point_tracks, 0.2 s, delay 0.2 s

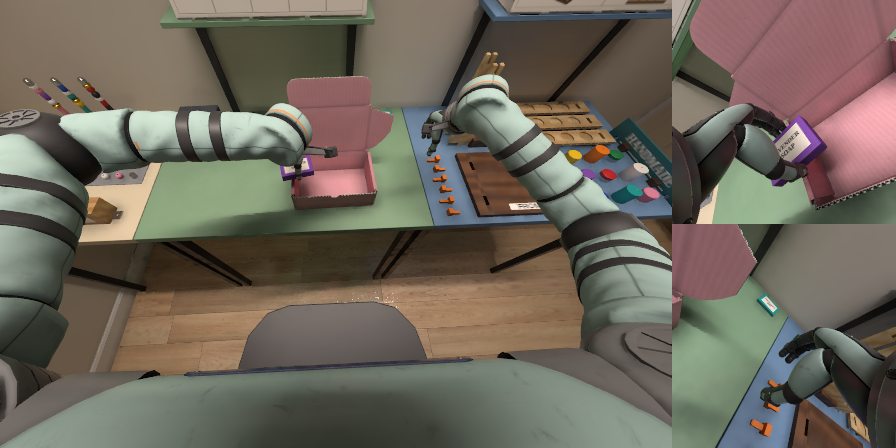R 244 -215 594, 0 45 89, 3 -89 45, 49, tips 12 8 104, 18 70 105, 4 70 105. L -96 -143 551, -1 45 89, 25 86 -44, 47, tips 12 -8 105, 18 -68 106, 3 -68 105. Base. Camera 544, 1 -45 -89
0: (447.4, 99.4, 0.487)
1: (429.0, 151.8, 0.579)
2: (425.1, 132.9, 0.610)
3: (0.012, 0.008, 0.104)
4: (0.018, 0.070, 0.105)
5: (0.004, 0.070, 0.105)
10: (287.1, 123.3, 0.444)
11: (298.3, 175.3, 0.536)
12: (293.5, 154.8, 0.566)
13: (0.012, -0.008, 0.105)
14: (0.018, -0.068, 0.106)
15: (0.003, -0.068, 0.105)
base: (0.000, 0.000, 0.000)

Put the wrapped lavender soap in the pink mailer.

0: (447.5, 99.5, 0.487)
1: (429.1, 151.9, 0.579)
2: (425.2, 133.0, 0.610)
3: (0.012, 0.009, 0.104)
10: (326.7, 123.3, 0.454)
11: (328.9, 172.2, 0.549)
12: (327.5, 156.0, 0.573)
13: (0.014, -0.025, 0.103)
14: (0.017, -0.056, 0.104)
15: (0.003, -0.062, 0.104)
